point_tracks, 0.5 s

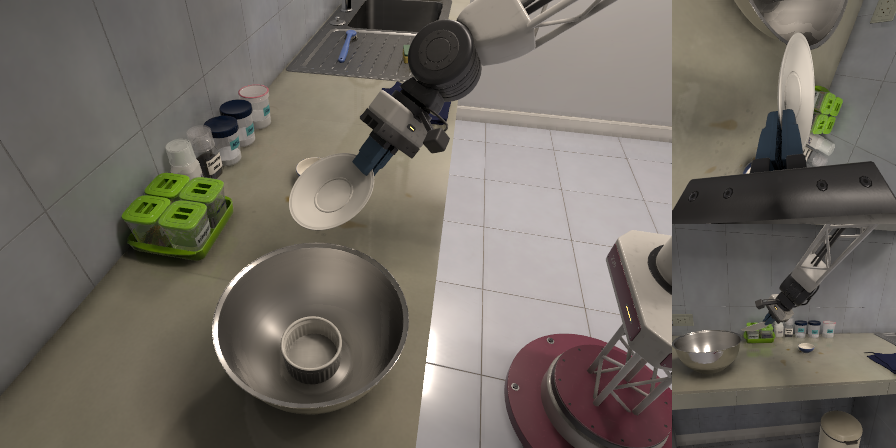R 48 -94 669, -60 75 27, -67 -28 -69, 2. Camera 592, -2 -74 -68
0: (414.5, 100.8, 0.636)
1: (369.7, 166.3, 0.676)
2: (360.9, 161.0, 0.661)

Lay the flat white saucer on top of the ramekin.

0: (395.2, 117.2, 0.526)
1: (353.9, 199.1, 0.572)
2: (343.9, 196.7, 0.558)
